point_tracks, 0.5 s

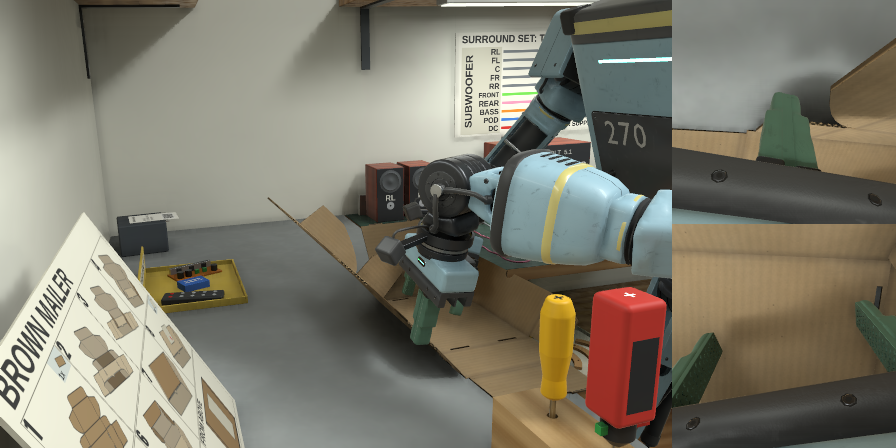R 164 126 1067, -28 96 2, -56 -18 81, 110. L 112 144 818, -15 91 38, -33 -41 85, 0. Base. Camera 1230, -3 -97 -24
0: (450.4, 229.3, 1.064)
1: (457.8, 307.6, 1.014)
2: (405.9, 286.5, 1.119)
10: (440.0, 250.6, 0.772)
11: (416.8, 328.3, 0.826)
12: (423.6, 336.8, 0.809)
base: (0.000, 0.000, 0.000)

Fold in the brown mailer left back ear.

0: (449.6, 239.7, 1.067)
1: (458.5, 318.6, 1.020)
2: (406.7, 296.5, 1.125)
10: (440.1, 250.6, 0.772)
11: (416.8, 328.2, 0.826)
12: (423.7, 336.8, 0.809)
